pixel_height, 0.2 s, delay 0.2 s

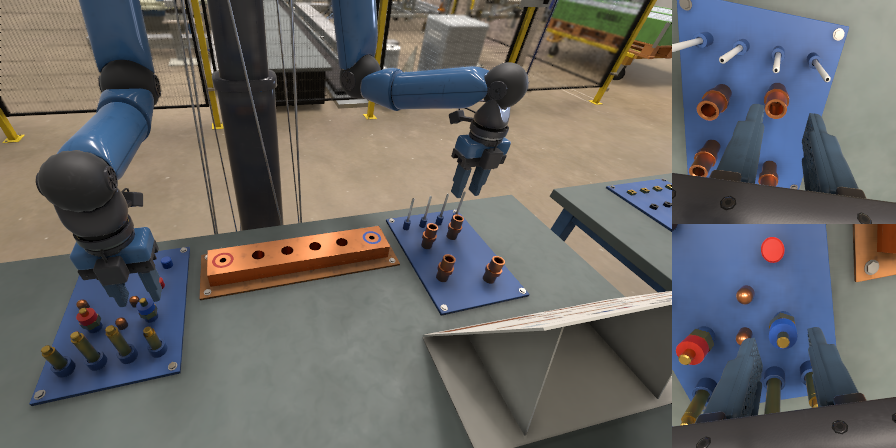R -304 468 347, 0 100 0, 97 0 25, 40. L 311 410 612, 0 100 0, 97 0 26, 34. Base. Camera 539, 3 65 76, 100 -5 0

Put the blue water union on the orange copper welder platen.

R143302043 L465188129
